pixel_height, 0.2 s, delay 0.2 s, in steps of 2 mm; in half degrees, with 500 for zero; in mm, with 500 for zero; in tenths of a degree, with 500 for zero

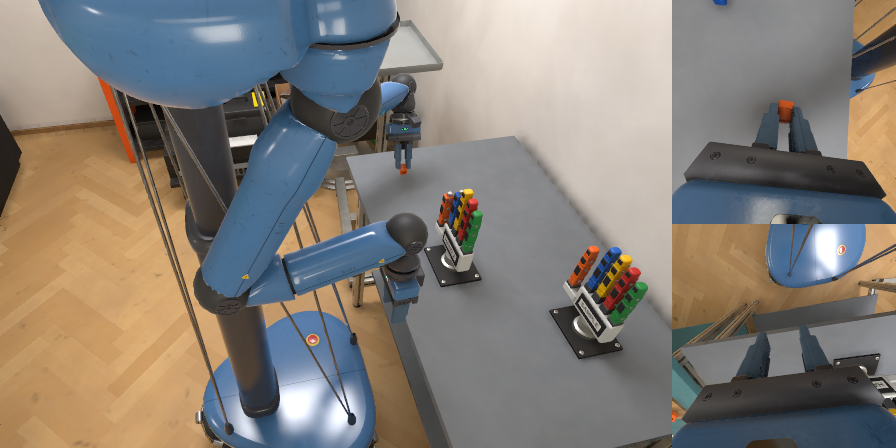R 127 832 566, 0 100 0, -22 0 98, 43. L 207 900 1122, 5 88 -47, -100 1 -9, 19. Base. Camera 1770, 1 72 70, 100 -1 0

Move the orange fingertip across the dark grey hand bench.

R393306469 L405164450541520500481 B500500500
